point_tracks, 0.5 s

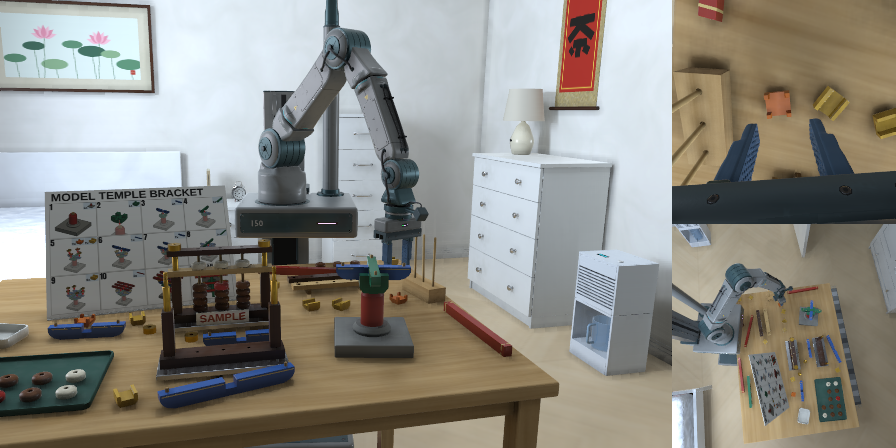R 146 103 1335, -1 98 20, -83 10 -55, 46. Base. Camera 1217, 1 -98 -20
0: (397.3, 216.8, 1.311)
1: (405.9, 263.8, 1.353)
2: (384.9, 267.7, 1.317)
base: (0.000, 0.000, 0.000)

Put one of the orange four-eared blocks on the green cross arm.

0: (399.0, 233.9, 1.322)
1: (407.5, 280.0, 1.364)
2: (386.9, 284.4, 1.327)
